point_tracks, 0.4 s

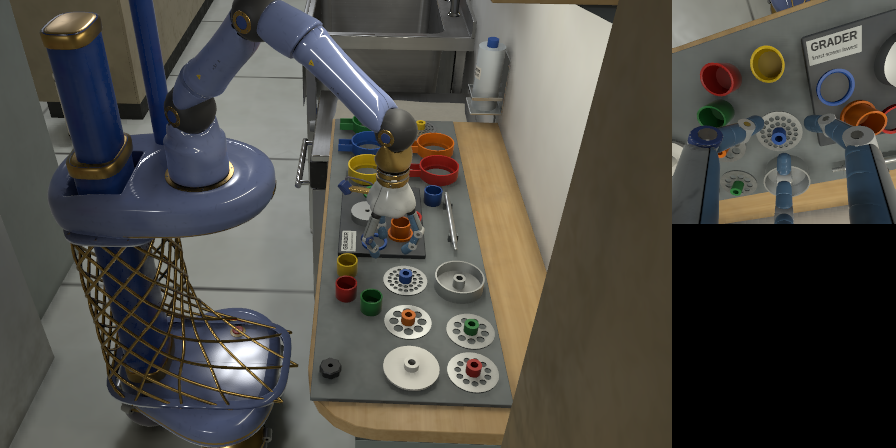R 102 39 1270, 0 80 60, 74 -40 54, 52, tips 0 -34 147, 30 17 147, -30 17 147. Base. Camera 1742, 0 -80 -60
0: (390.6, 192.1, 1.198)
1: (374.1, 250.7, 1.251)
2: (399.8, 235.1, 1.290)
3: (0.000, -0.034, 0.147)
4: (0.030, 0.017, 0.147)
5: (-0.030, 0.017, 0.147)
base: (0.000, 0.000, 0.000)

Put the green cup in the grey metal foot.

0: (378.4, 224.3, 1.142)
1: (361.7, 284.1, 1.195)
2: (389.4, 267.1, 1.233)
